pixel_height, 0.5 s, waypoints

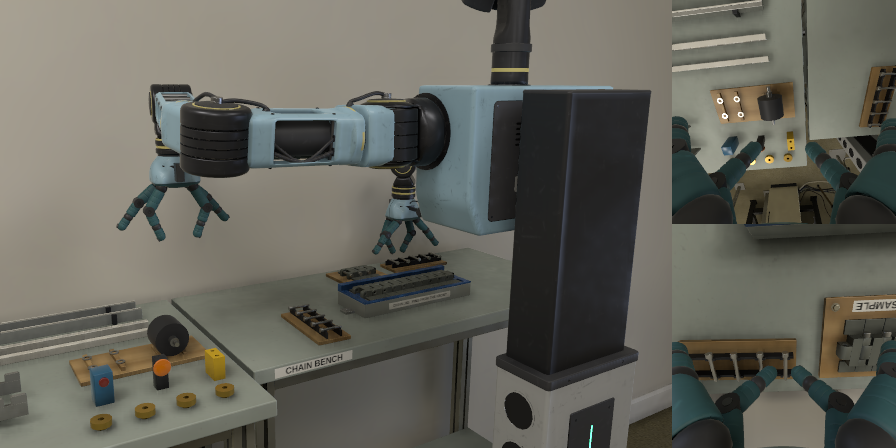R 171 422 1604, 0 100 -1, -87 0 -50, 112, tips 19 -92 115, 19 92 115, -19 15 131, -19 -15 131. L -282 263 1131, 0 100 0, 90 0 43, 112, tips 19 92 115, 19 -91 115, -19 -32 131, -19 31 132. Base. Camera 483, 0 22 98, 100 -1 0

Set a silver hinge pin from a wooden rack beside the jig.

R398254045500500500500t500500499i500500500m500500500r500500500 L176228221t500500500i500500500m500500500r500500500 B500500500
